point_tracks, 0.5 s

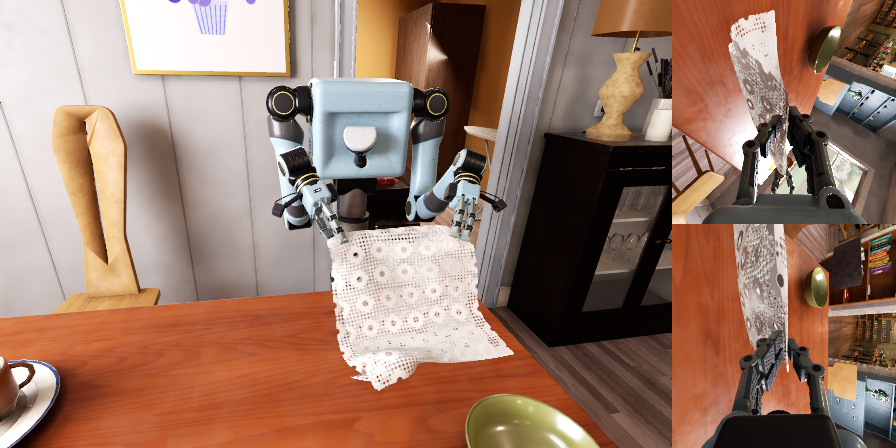R 13 39 768, 48 80 -35, 13 -46 -88, 3. L 284 32 817, -30 82 -48, 12 -47 -88, 5. Camera 527, 2 -92 -38
0: (315.6, 197.9, 0.810)
1: (340.3, 242.8, 0.778)
2: (341.9, 238.5, 0.758)
10: (463.5, 196.0, 0.875)
11: (459.5, 234.4, 0.806)
12: (454.9, 239.1, 0.828)

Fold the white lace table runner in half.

0: (326.5, 164.5, 0.706)
1: (350.2, 217.9, 0.677)
2: (352.3, 212.9, 0.657)
10: (486.2, 167.4, 0.769)
11: (484.1, 211.2, 0.705)
12: (478.1, 216.5, 0.727)
